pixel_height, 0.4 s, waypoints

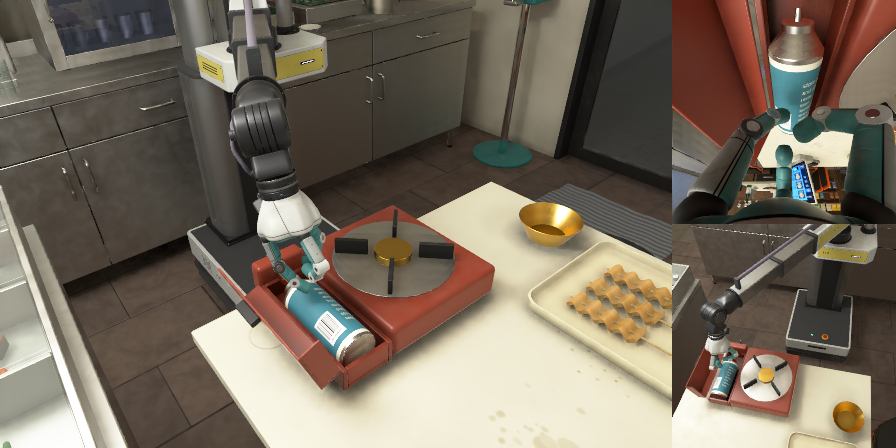R -67 505 575, 19 95 -24, 98 -16 12, 10, tips 0 0 147, 16 10 109, -17 10 108. Camera 623, -2 57 82, 100 4 0

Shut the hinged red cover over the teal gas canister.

R264272144488540469501t500500500i500500500m500500500
